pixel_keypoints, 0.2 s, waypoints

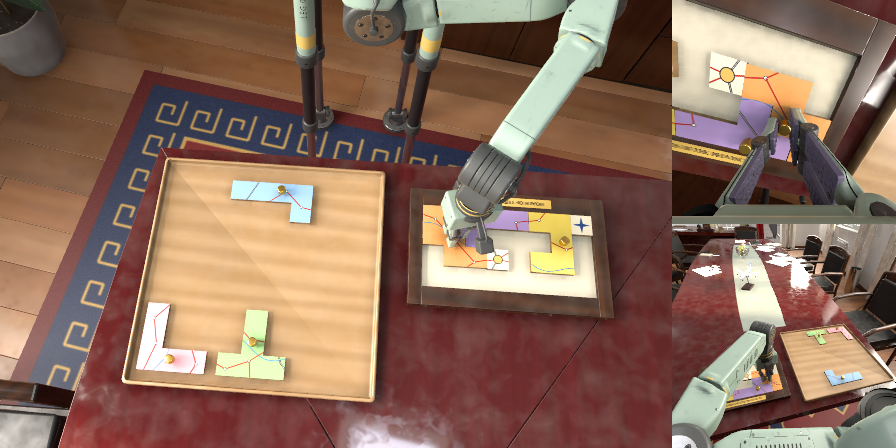R 224 15 1070, 0 36 93, -98 18 -7, 14. Base. Camera 1050, 0 -36 -93

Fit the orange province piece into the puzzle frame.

R633473500632507500606514500 B500500500
